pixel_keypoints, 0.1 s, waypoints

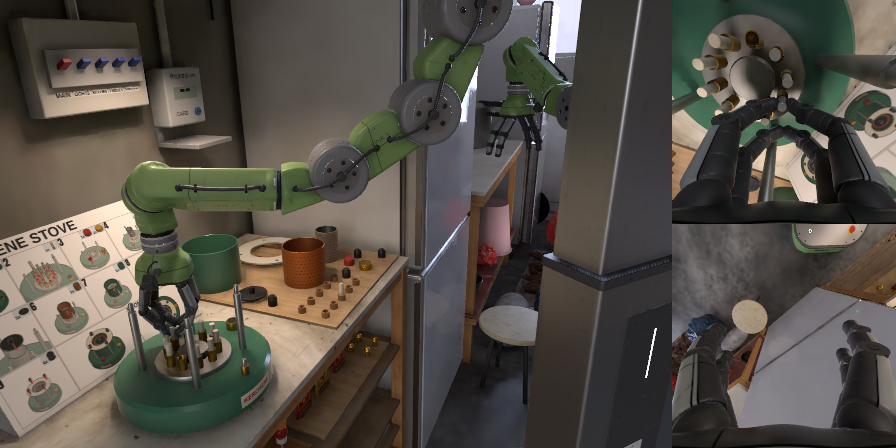R 509 -215 1388, 4 94 33, -91 17 -37, 126, tips 18 -74 147, 18 74 147, -18 74 147, -18 -74 147. L -291 181 874, 4 94 33, -100 5 -2, 4, tips 18 7 146, 18 -13 146, -18 -6 145, -18 5 145. Base. Camera 542, -4 -94 -33

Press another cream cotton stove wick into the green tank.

R679323501695382501656391501 L328556501330649500346647500t500503500i500498499m500498500r500502500 B500500500
